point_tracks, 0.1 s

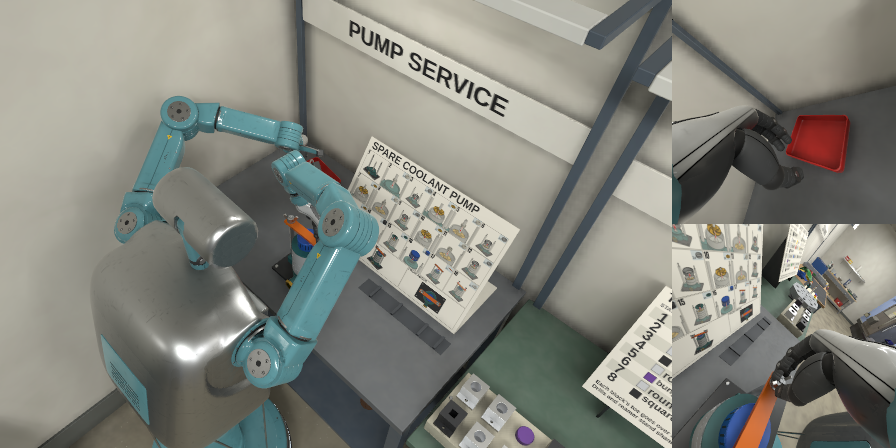R -27 45 1316, -3 64 77, 71 55 -44, 6, tips 6 35 123, 22 47 121, 8 66 126. L -109 -184 1587, -3 65 76, -7 76 -65, 38, tips 15 -20 124, 23 -74 125, 6 -73 125. Base. Camera 1240, 3 -65 -76
0: (324.8, 209.4, 1.224)
1: (320.8, 237.6, 1.322)
2: (327.9, 243.4, 1.311)
3: (0.006, 0.035, 0.123)
4: (0.022, 0.047, 0.121)
5: (0.008, 0.066, 0.126)
10: (298.5, 132.6, 1.496)
11: (298.6, 169.6, 1.568)
12: (300.7, 156.8, 1.606)
13: (0.015, -0.020, 0.124)
14: (0.023, -0.074, 0.125)
15: (0.006, -0.073, 0.125)
base: (0.000, 0.000, 0.000)

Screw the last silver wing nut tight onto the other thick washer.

0: (323.8, 207.2, 1.208)
1: (318.4, 235.1, 1.308)
2: (328.5, 243.3, 1.292)
3: (0.008, 0.029, 0.123)
4: (0.023, 0.057, 0.123)
5: (0.008, 0.072, 0.126)
10: (298.1, 132.6, 1.493)
11: (298.2, 169.7, 1.566)
12: (300.4, 156.7, 1.604)
14: (0.024, -0.074, 0.125)
